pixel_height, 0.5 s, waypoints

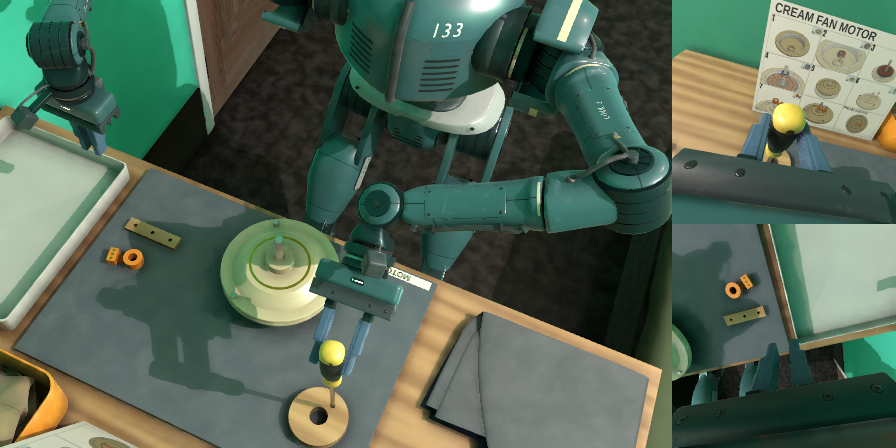R -351 919 750, 0 100 0, -90 0 43, 15. L 29 888 376, -32 48 -82, -93 0 36, 33. Base. Camera 1104, 3 83 55, 100 -4 0

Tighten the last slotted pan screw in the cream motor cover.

L323364213496500502467
